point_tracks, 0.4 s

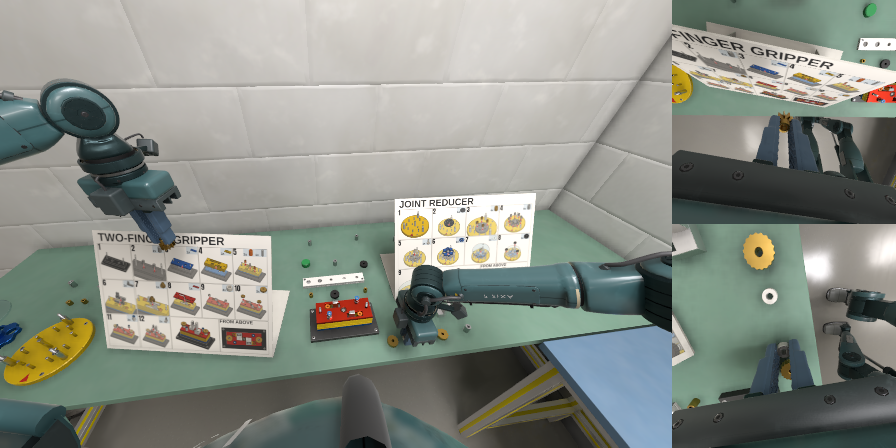R 178 283 564, 0 79 62, 12 61 -78, 14. L -316 22 406, 0 78 62, 100 6 -7, 12. Base. Head 5 38. Camera 597, 0 -79 -62
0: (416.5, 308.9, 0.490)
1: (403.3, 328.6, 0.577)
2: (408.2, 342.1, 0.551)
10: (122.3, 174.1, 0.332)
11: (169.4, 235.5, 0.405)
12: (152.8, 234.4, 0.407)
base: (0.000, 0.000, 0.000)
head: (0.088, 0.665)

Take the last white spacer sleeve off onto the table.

0: (415.5, 311.0, 0.495)
1: (403.5, 332.8, 0.577)
2: (406.4, 340.8, 0.562)
10: (122.3, 174.0, 0.332)
11: (166.3, 235.3, 0.406)
12: (155.8, 234.5, 0.407)
